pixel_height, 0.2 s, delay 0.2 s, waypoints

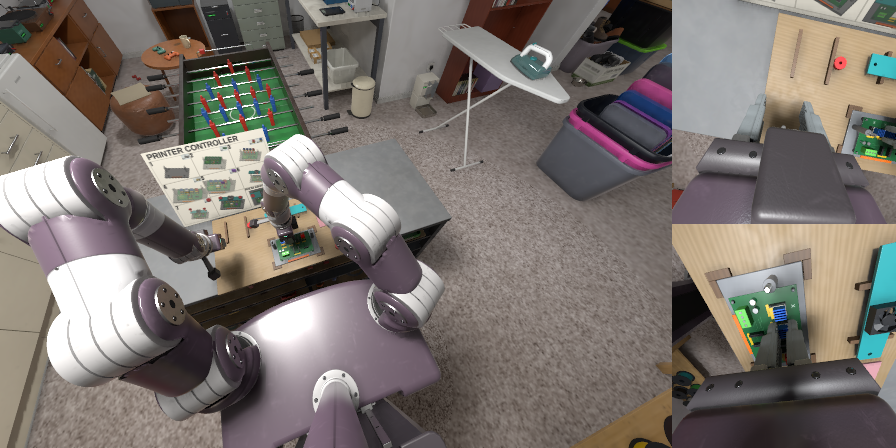R -176 750 379, -1 100 0, -33 -1 95, 14. L -404 676 315, -23 87 42, 93 8 36, 49. Base. Camera 808, 0 86 51, 100 0 0

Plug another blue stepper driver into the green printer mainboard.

R288238056500500500486 L213245132500500500500 B500500500
